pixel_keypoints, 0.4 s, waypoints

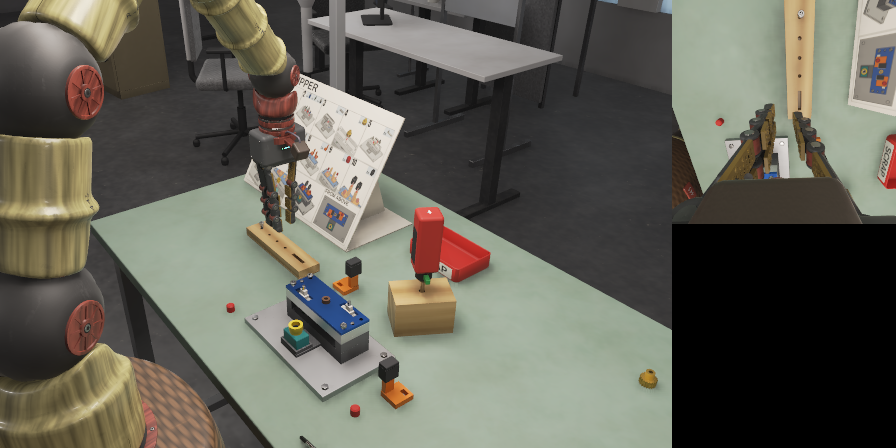R -103 -16 1215, 1 86 51, 81 -31 51, 24. Camera 735, 0 -86 -51

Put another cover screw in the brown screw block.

R465432411458529414478518416
